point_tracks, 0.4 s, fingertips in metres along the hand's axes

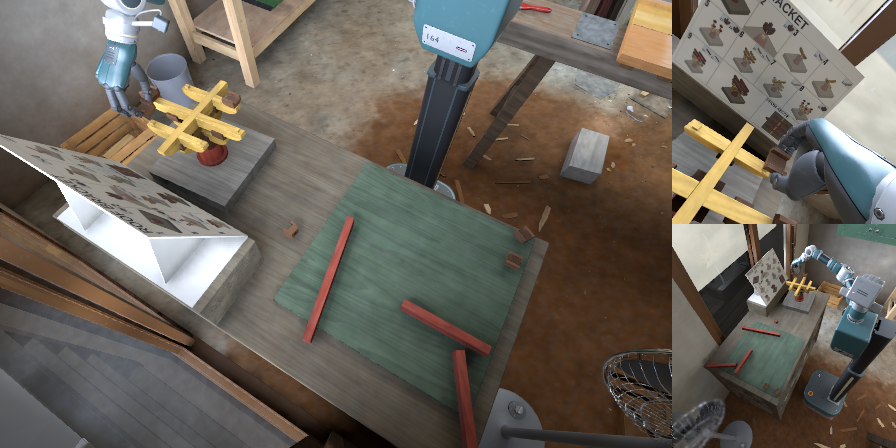R -452 -276 836, 2 47 88, -44 80 -41, 30, tips 15 25 124, 24 69 125, 6 70 125, -11 42 56, -22 42 51. Base. Camera 1707, 0 -47 -88
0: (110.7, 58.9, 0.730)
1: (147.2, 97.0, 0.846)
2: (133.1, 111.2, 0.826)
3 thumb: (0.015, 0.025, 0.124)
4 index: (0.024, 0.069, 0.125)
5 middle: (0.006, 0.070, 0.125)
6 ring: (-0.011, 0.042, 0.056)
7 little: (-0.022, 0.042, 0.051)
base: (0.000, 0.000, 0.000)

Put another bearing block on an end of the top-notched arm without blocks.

0: (115.1, 67.1, 0.750)
1: (148.1, 105.1, 0.863)
2: (138.3, 114.9, 0.849)
3 thumb: (0.016, 0.036, 0.121)
4 index: (0.023, 0.063, 0.124)
5 middle: (0.006, 0.064, 0.124)
6 ring: (-0.011, 0.043, 0.056)
